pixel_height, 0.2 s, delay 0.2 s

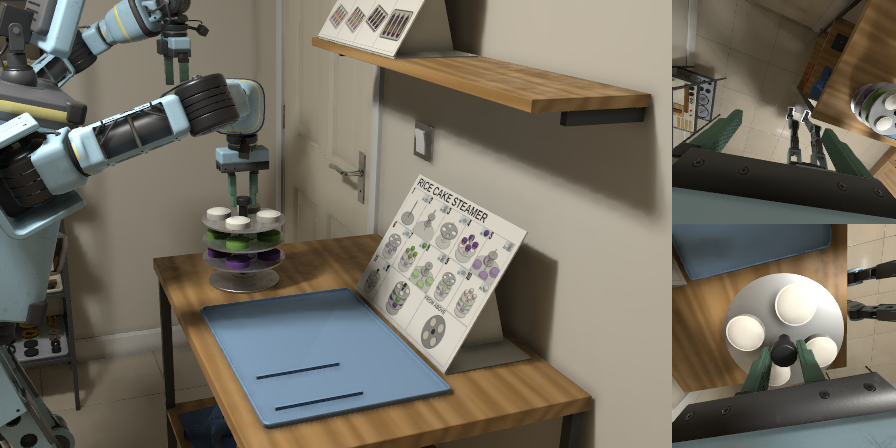R -199 528 1733, 0 100 0, -92 0 -39, 35. L -409 321 2088, 0 100 0, 48 0 -88, 110. Base. Camera 725, 1 32 95, 100 -2 0

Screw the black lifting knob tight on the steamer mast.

R242198199500501500538 L176083403 B500500500
